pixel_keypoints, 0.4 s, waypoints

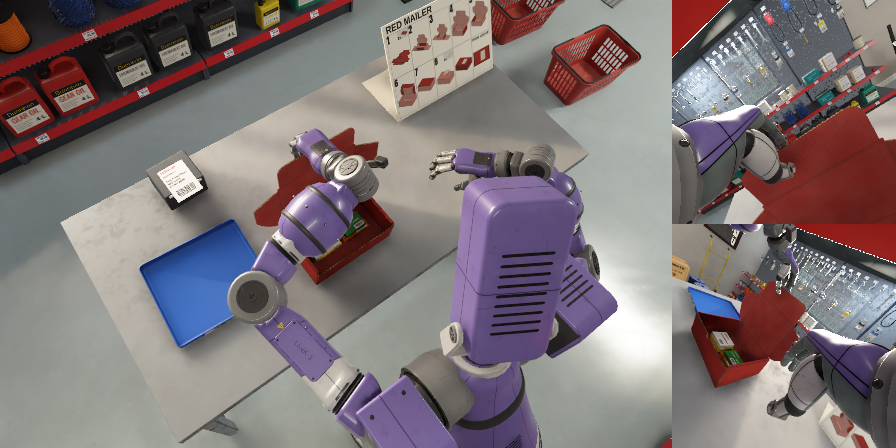R 276 -109 1208, -38 30 87, -87 -44 -23, 58, tips 15 11 125, 21 83 125, 4 83 125, -13 84 122. L -59 -157 1106, -28 13 95, 54 84 4, 16, tips 15 -30 124, 21 -62 125, 4 -61 125, -13 -60 122. Base. Camera 1235, 6 -43 -90

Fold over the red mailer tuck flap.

R639404501621444501596423501t500500500i499501500m499501500 L487374500477404500470390500t500494500i500507500m500508500r500509500 B500500500
